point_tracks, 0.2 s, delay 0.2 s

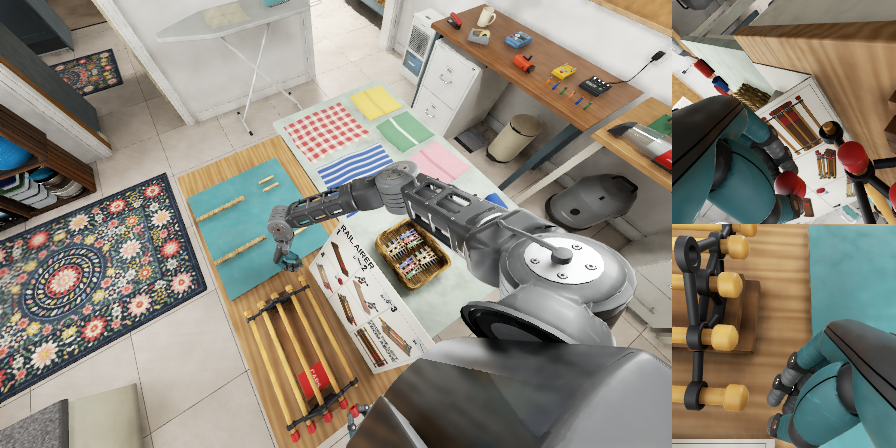R -138 153 815, 57 55 61, -82 41 39, 5, tips 15 37 124, 24 57 125, 6 57 125, -10 40 66. L 51 496 585, -51 -77 38, -79 25 -56, 14, tips 16 -33 124, 23 -63 125, 7 -61 125, -10 -43 55. Base. Camera 1733, 0 -42 -91
0: (272.7, 249.0, 0.742)
1: (299.7, 263.8, 0.810)
2: (294.4, 266.1, 0.820)
3: (0.015, 0.037, 0.124)
4: (0.024, 0.057, 0.125)
5: (0.006, 0.057, 0.125)
6: (-0.010, 0.040, 0.066)
10: (381.9, 467.6, 0.539)
11: (349.6, 418.0, 0.575)
12: (359.4, 408.5, 0.594)
13: (0.016, -0.033, 0.124)
14: (0.023, -0.063, 0.125)
15: (0.007, -0.061, 0.125)
16: (-0.010, -0.043, 0.055)
base: (0.000, 0.000, 0.000)

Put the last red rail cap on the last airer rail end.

0: (276.2, 255.6, 0.739)
1: (302.9, 269.9, 0.807)
2: (297.6, 272.2, 0.817)
4: (0.024, 0.056, 0.125)
6: (-0.010, 0.040, 0.067)
10: (387.6, 452.9, 0.608)
11: (361.1, 407.4, 0.647)
12: (366.0, 402.6, 0.658)
13: (0.017, -0.057, 0.115)
14: (0.021, -0.048, 0.120)
15: (0.006, -0.052, 0.120)
16: (-0.010, -0.043, 0.056)
